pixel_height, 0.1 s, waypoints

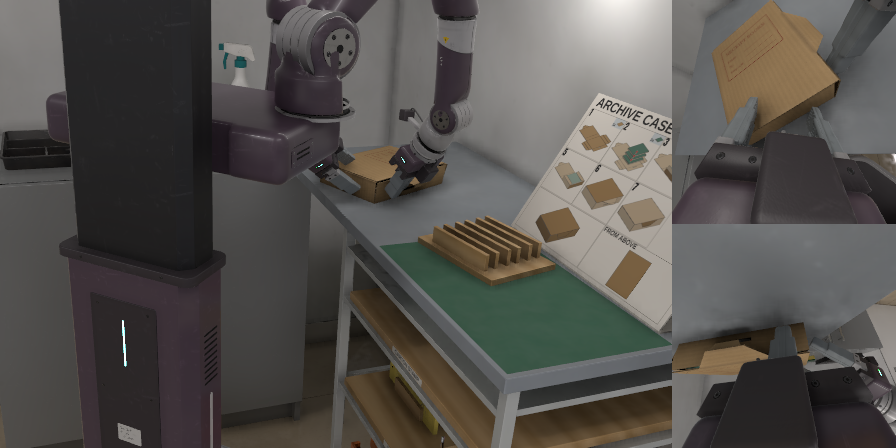R 146 520 1481, -39 82 41, -73 0 -68, 0. L 55 504 1529, 65 60 46, 15 49 -86, 72. Base. Camera 552, 2 38 93, 100 -5 0

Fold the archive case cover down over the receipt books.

R391188033500500500501 L348172047499500500499 B500500500
